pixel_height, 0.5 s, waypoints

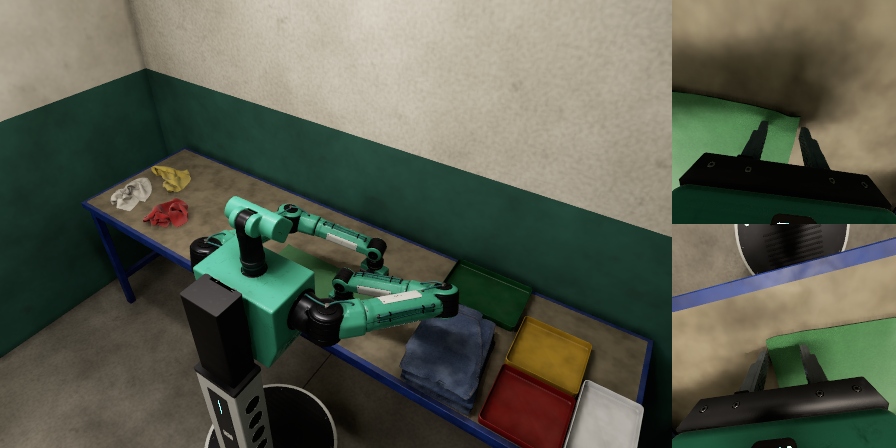R 27 1433 1186, -1 100 0, -80 -1 61, 46. L 157 1434 1356, 0 100 0, 80 0 -60, 46. Base. Camera 1470, 0 63 78, 100 0 0

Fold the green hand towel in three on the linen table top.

R341319018 L371287019 B500500500
